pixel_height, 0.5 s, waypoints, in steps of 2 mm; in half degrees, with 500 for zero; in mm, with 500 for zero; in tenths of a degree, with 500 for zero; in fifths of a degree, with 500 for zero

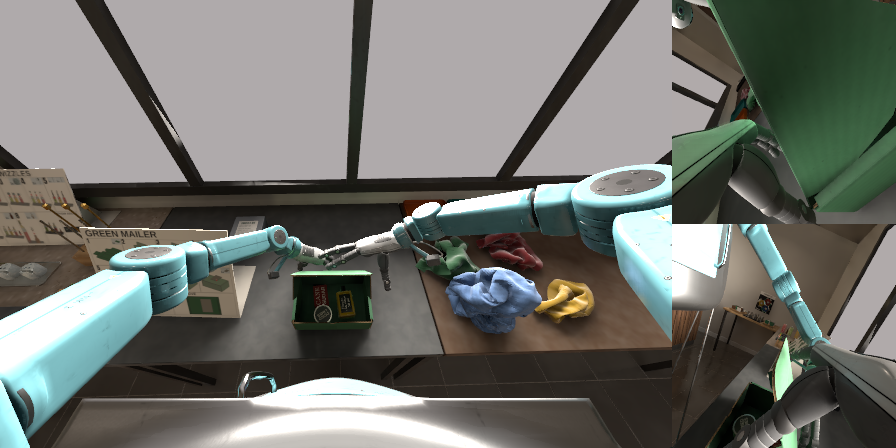R 56 519 282, -34 88 -32, -94 -32 11, 96, tips 40 -30 114, 24 129 112, 4 153 102. L -72 679 397, -1 98 17, -100 0 -8, 83, tips 15 3 125, 21 -96 126, 4 -96 125. Base. Head 0 49. Camera 1597, 0 75 66, 100 0 0

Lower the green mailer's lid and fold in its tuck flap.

R357279536t499497499i500500500 L314267459500500500499t500500500i500500500m500500500
